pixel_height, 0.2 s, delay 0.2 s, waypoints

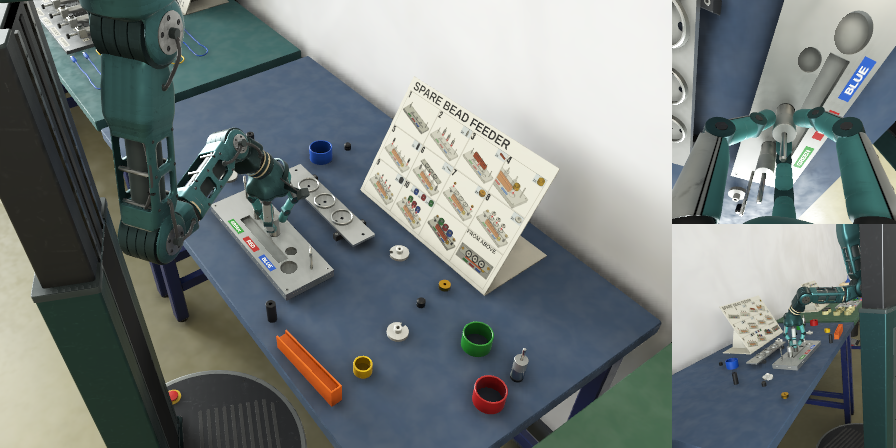R -153 1018 1095, 2 100 2, -89 3 -45, 23, tips 0 -19 153, 18 10 152, -17 10 153. Base. Camera 1078, -1 69 73, 100 1 0

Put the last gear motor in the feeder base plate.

R271209090500500500526t500486499i513507500m488507499 B500500500
